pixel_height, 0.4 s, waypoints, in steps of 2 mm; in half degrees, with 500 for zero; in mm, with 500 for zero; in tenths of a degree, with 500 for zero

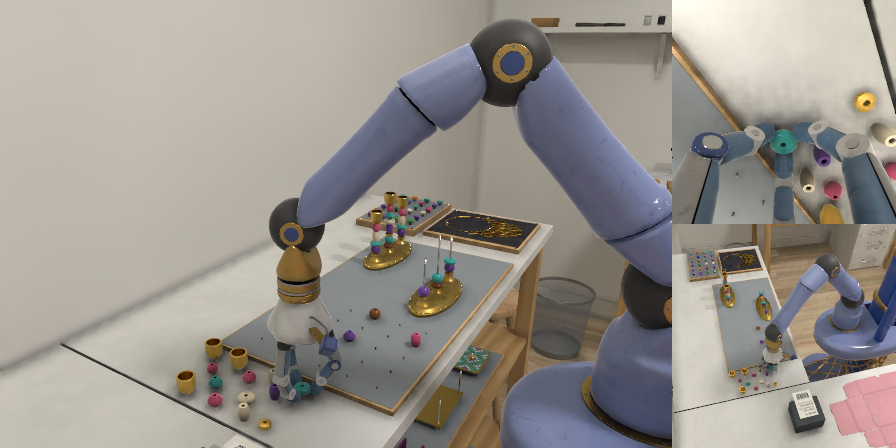R -52 490 677, 0 100 0, -100 0 4, 21, tips 0 -19 147, 16 9 147, -17 9 147. Base. Camera 1330, 0 33 94, 100 0 0

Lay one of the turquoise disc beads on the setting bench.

R301388417500500500485t500506498i493495497m506497498 B500500500
